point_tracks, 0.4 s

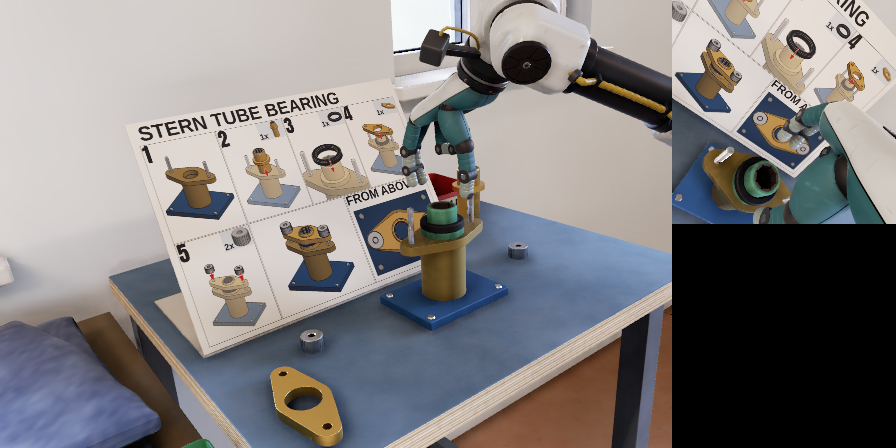R 130 -54 744, 9 94 33, -57 -23 79, 70, tips 15 4 125, 24 89 126, 6 89 125, -10 40 66, -22 39 60. Base. Camera 383, -9 -93 -34
0: (436.5, 82.0, 0.704)
1: (466.1, 186.5, 0.708)
2: (414.8, 174.0, 0.779)
3: (0.015, 0.004, 0.125)
4: (0.024, 0.089, 0.126)
5: (0.006, 0.089, 0.125)
6: (-0.010, 0.040, 0.066)
7: (-0.022, 0.039, 0.060)
base: (0.000, 0.000, 0.000)

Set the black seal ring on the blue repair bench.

0: (438.0, 96.9, 0.710)
1: (466.9, 200.5, 0.714)
2: (416.8, 186.6, 0.786)
7: (-0.021, 0.039, 0.060)
